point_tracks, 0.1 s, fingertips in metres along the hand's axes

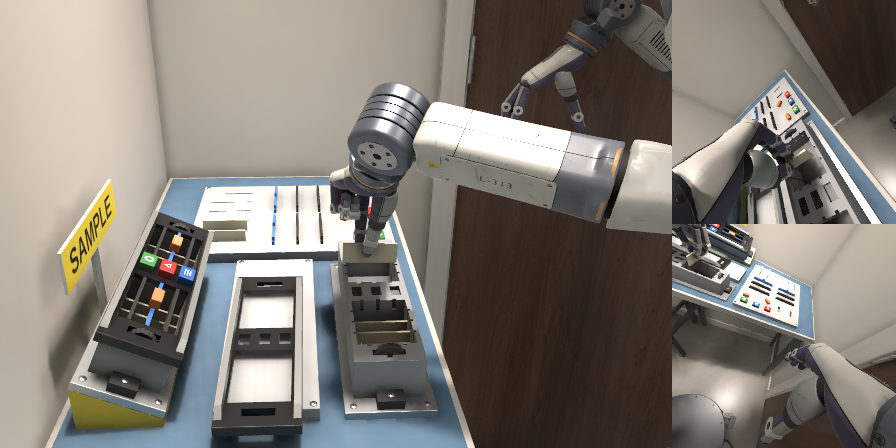R 358 -165 1110, 8 96 26, -97 2 24, 96, tips 15 -12 123, 21 106 124, 4 106 125, -13 107 122, -28 104 102. L 41 26 836, -11 87 47, 7 48 -87, 0, tips 15 -40 124, 23 -53 126, 6 -54 125, -10 -42 56, -22 -42 51. Base. Camera 470, 1 -90 -44
0: (543.7, 54.9, 1.078)
1: (579.5, 125.0, 1.096)
2: (508.7, 128.8, 1.123)
3 thumb: (0.015, -0.012, 0.123)
4 index: (0.021, 0.106, 0.124)
5 middle: (0.004, 0.106, 0.125)
6 ring: (-0.013, 0.107, 0.122)
7 little: (-0.028, 0.104, 0.102)
10: (379.9, 157.2, 0.779)
11: (367.6, 246.8, 0.827)
12: (365.8, 238.9, 0.845)
13 thumb: (0.015, -0.040, 0.124)
14 index: (0.023, -0.053, 0.126)
15 middle: (0.006, -0.054, 0.125)
16 ring: (-0.010, -0.042, 0.056)
17 little: (-0.022, -0.042, 0.051)
base: (0.000, 0.000, 0.000)

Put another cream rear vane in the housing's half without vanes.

0: (543.0, 55.0, 1.079)
1: (578.9, 125.0, 1.096)
2: (508.1, 128.9, 1.124)
10: (382.6, 165.2, 0.780)
11: (370.6, 254.5, 0.827)
12: (368.8, 246.5, 0.845)
13 thumb: (0.016, -0.053, 0.119)
14 index: (0.021, -0.046, 0.123)
15 middle: (0.006, -0.049, 0.123)
16 ring: (-0.011, -0.042, 0.056)
17 little: (-0.021, -0.041, 0.052)
